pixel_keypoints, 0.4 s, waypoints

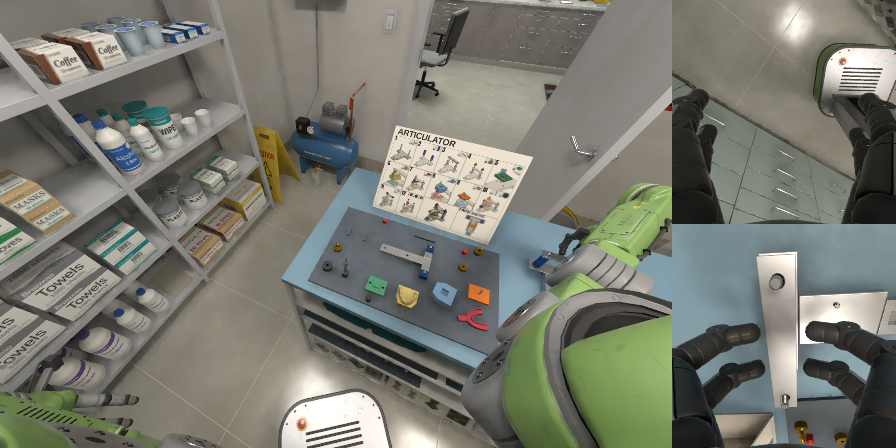R 681 117 721, 1 64 77, -45 69 -57, 35, tips 18 -26 130, 18 25 130, -18 25 131, -18 -25 130. L -485 382 478, 0 64 77, 98 -13 11, 126, tips 18 74 147, 18 -74 147, -18 -74 147, -18 74 147. Base. Head -10 50. Camera 698, 0 -64 -77

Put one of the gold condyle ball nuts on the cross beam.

R757503466722533469726552473t500505498i500494497m500494497r500506498 L193787500 B500500500
